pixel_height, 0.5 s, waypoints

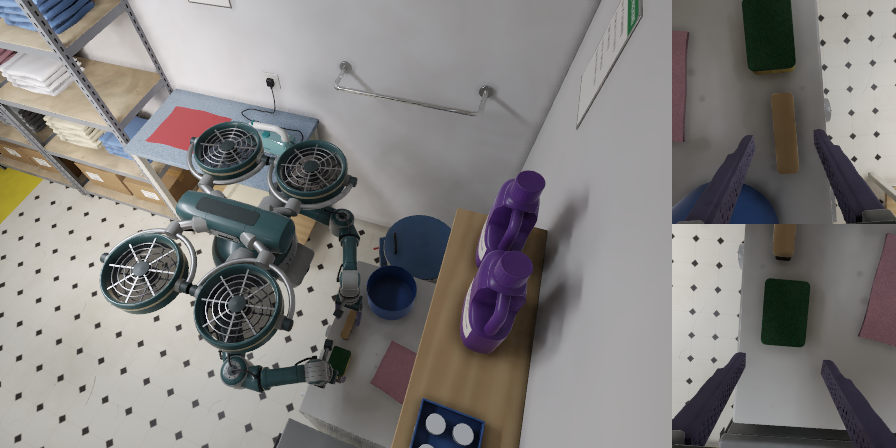R -125 1347 301, 8 98 19, 93 0 -37, 80. L -64 1361 487, -8 98 -20, -93 0 36, 62. Camera 1449, -7 84 54, 100 8 0

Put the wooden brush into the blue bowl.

R329373102500500500500 L347325024500500500500
